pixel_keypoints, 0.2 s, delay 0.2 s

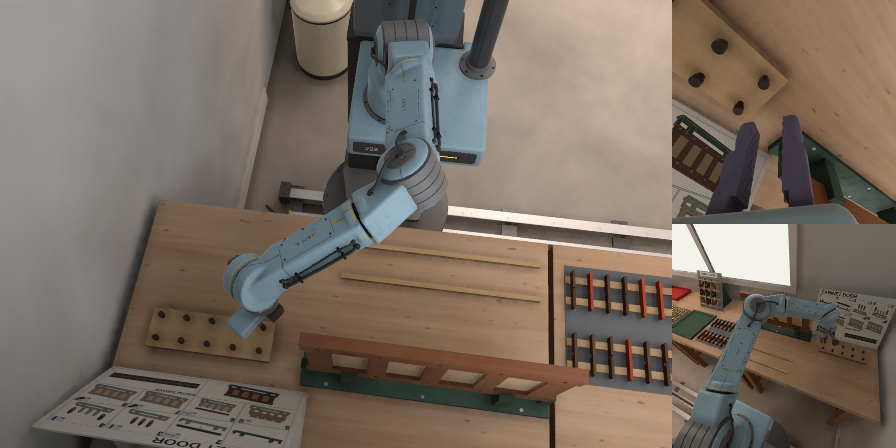R -139 176 1214, 2 39 92, 65 -70 29, 21. Base. Camera 1287, -2 -41 -91

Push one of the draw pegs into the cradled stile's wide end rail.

R422616534422649532438631530 B500500500
